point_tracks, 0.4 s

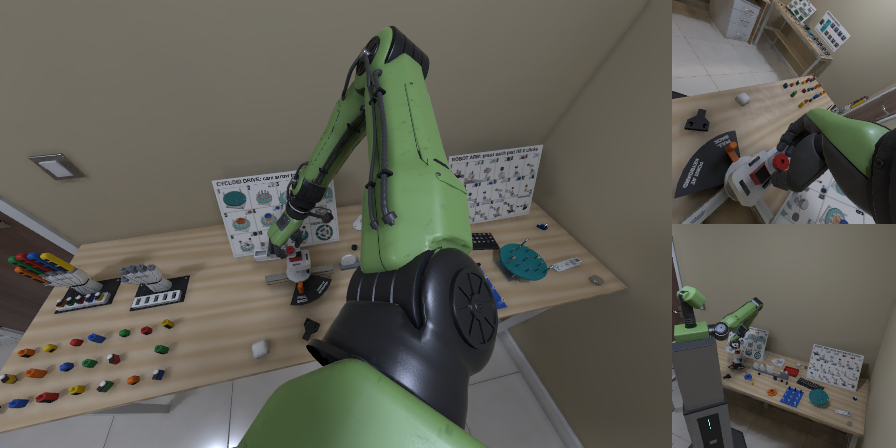R -138 75 674, 2 54 84, -83 48 -29, 31, tips 15 24 124, 24 70 126, 6 70 125, -10 40 66. Base. Head -58 50. Camera 758, 0 -64 -77
0: (280.0, 227.0, 0.573)
1: (296.4, 243.5, 0.681)
2: (281.5, 252.2, 0.667)
3: (0.015, 0.024, 0.124)
4: (0.024, 0.070, 0.126)
5: (0.006, 0.070, 0.125)
6: (-0.010, 0.040, 0.066)
base: (0.000, 0.000, 0.000)
head: (-1.011, 0.873)

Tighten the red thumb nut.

0: (279.7, 227.0, 0.573)
1: (294.7, 244.5, 0.680)
2: (282.8, 251.3, 0.668)
3: (0.015, 0.029, 0.124)
4: (0.024, 0.064, 0.126)
5: (0.006, 0.065, 0.125)
